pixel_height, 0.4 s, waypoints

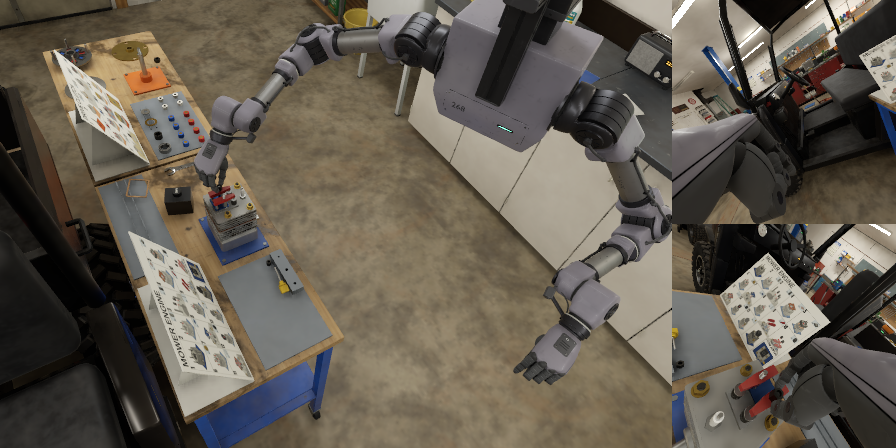R -260 1035 938, 1 100 2, -48 2 -87, 4, tips 15 33 125, 22 61 126, 5 44 74, -11 40 66, -27 38 60. L 502 977 381, -30 94 -18, 62 34 71, 0, tips 21 -44 80, 20 -47 125, 5 -44 74, -11 -40 66, -27 -37 60. Base. Camera 1256, 7 78 62, 100 -9 0

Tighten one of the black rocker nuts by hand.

R217184220499552501498t500501500i500497499m500500500r500500500l500500500 L519369280500500500500t500499500i500500500m500500500r500500500l500500500 B500500500
